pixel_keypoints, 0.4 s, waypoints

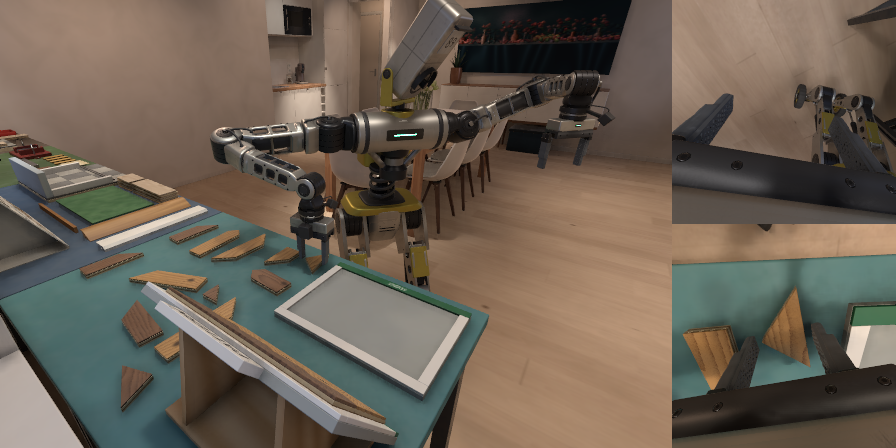R -63 91 969, 1 90 44, 90 19 -40, 61. L 636 -175 986, 1 90 44, -98 10 -19, 110. Base. Camera 531, -1 -90 -44

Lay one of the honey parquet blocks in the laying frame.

R475491502464543502489553502 L733342500
